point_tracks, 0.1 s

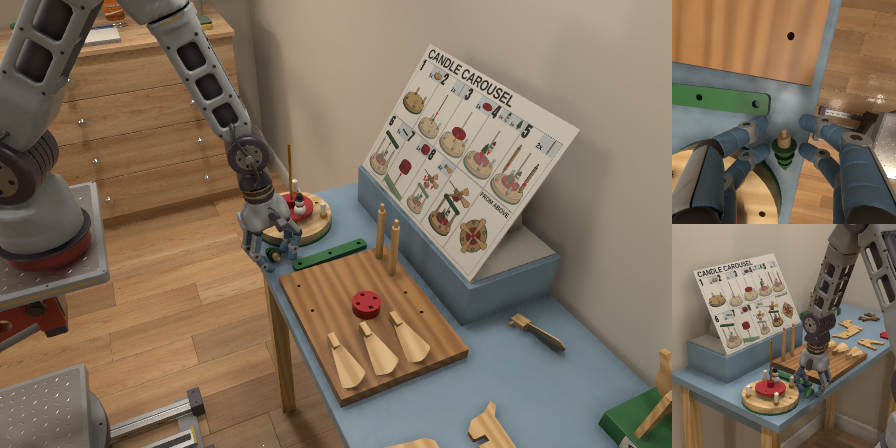R -124 66 1057, 15 81 57, -81 43 -39, 33, tips 18 -25 146, 18 25 147, -18 25 147, -18 -25 147. Base. Camera 727, 0 -79 -62
0: (262.2, 207.3, 0.988)
1: (286.5, 248.9, 1.067)
2: (264.5, 260.6, 1.046)
3: (0.018, -0.025, 0.146)
4: (0.018, 0.025, 0.147)
5: (-0.018, 0.025, 0.147)
6: (-0.018, -0.025, 0.147)
base: (0.000, 0.000, 0.000)

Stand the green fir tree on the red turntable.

0: (262.3, 207.3, 0.988)
1: (285.7, 249.4, 1.066)
2: (265.5, 260.1, 1.047)
3: (0.018, -0.022, 0.146)
4: (0.018, 0.021, 0.147)
5: (-0.018, 0.022, 0.147)
6: (-0.018, -0.021, 0.147)
